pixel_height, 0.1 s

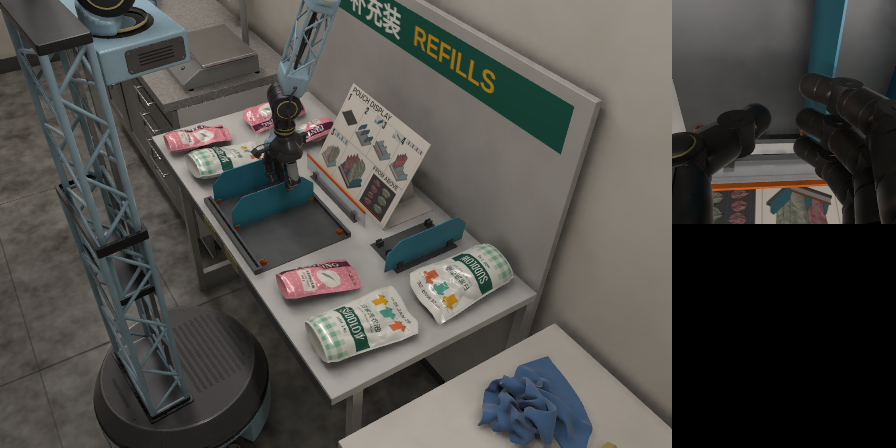R -145 1134 1500, -4 100 7, -50 -9 86, 20, tips 0 -23 176, 30 20 178, 0 20 178, -30 21 178. Camera 1301, 0 66 75, 100 0 0

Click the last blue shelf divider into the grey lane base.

R299187168499500500499t500500500i500500500m500500500r500500500
